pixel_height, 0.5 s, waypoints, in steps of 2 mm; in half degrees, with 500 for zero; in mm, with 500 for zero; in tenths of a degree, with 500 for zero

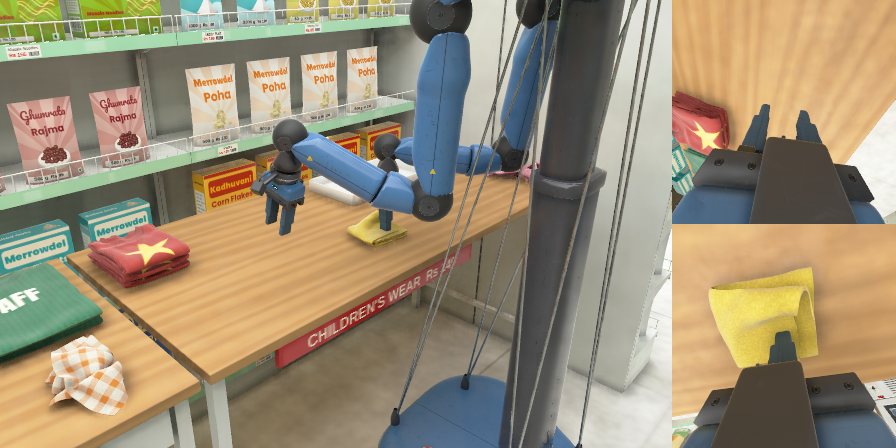R 130 621 1424, 0 100 0, 78 0 62, 0. L -140 511 1189, -18 97 19, 68 26 -69, 40. Base. Camera 1454, -1 40 92, 100 1 0

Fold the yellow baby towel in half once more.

R389224416500500500501 L277223471500500500500 B500500500
